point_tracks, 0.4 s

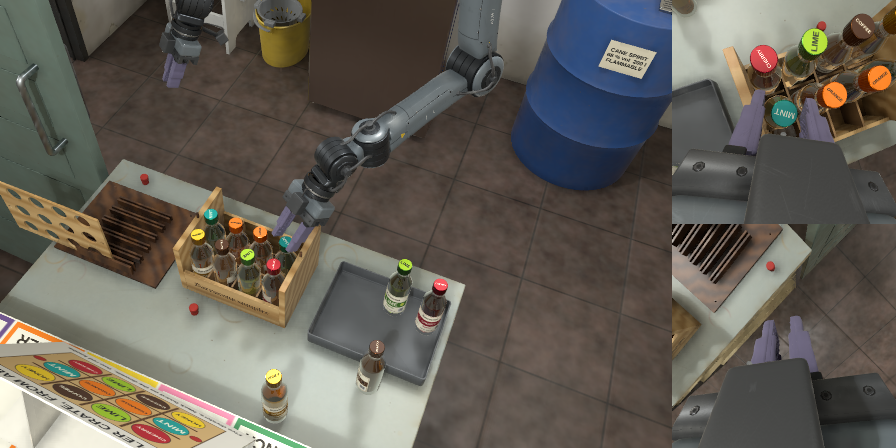R -391 -344 1489, -40 71 59, -52 -70 49, 15. L -104 30 1316, -50 75 42, -63 -65 42, 39. Base. Camera 2134, 6 -60 -80
0: (183.4, 33.9, 1.418)
1: (173.4, 82.8, 1.480)
2: (167.7, 74.2, 1.497)
10: (313.4, 193.0, 1.266)
11: (277.2, 228.0, 1.329)
12: (293.9, 246.7, 1.303)
base: (0.000, 0.000, 0.000)

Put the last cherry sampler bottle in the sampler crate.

0: (183.4, 33.8, 1.418)
1: (173.5, 82.7, 1.480)
2: (167.7, 74.1, 1.497)
10: (330.9, 185.7, 1.242)
11: (295.7, 227.4, 1.298)
12: (320.0, 243.8, 1.279)
base: (0.000, 0.000, 0.001)
